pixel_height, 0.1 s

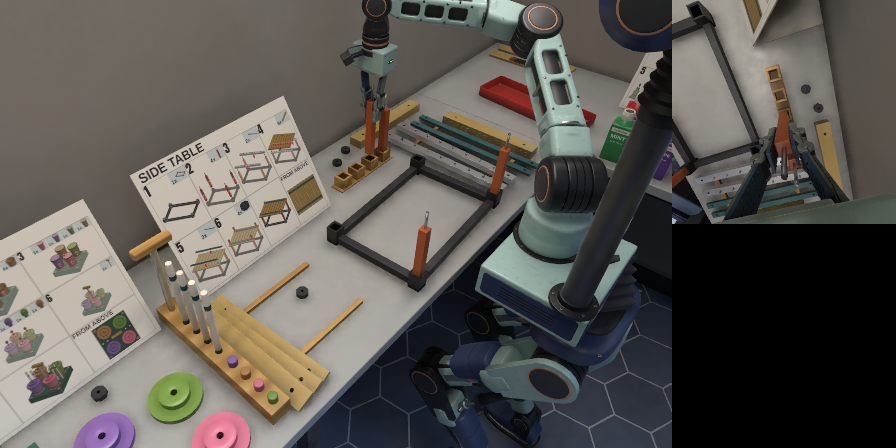R 91 698 1208, 0 100 0, -74 0 67, 19. Base. Camera 880, 0 67 74, 100 0 0

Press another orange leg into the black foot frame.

R368114188500499500481
